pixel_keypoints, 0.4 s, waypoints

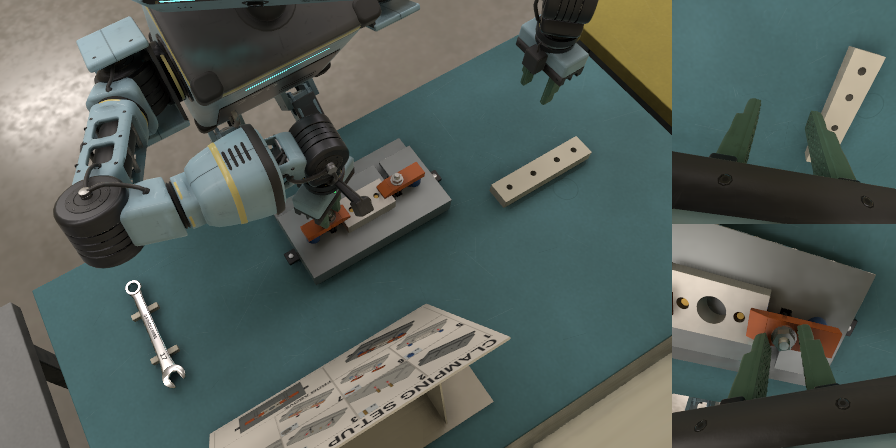R -13 -19 1023, 6 44 90, -51 79 -35, 26. L 360 -245 1060, 7 44 90, 53 75 -40, 42. Base. Camera 1002, -6 -43 -90

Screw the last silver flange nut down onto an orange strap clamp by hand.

R486431500487467502497499498 L716224500710312500687278500 B500500500
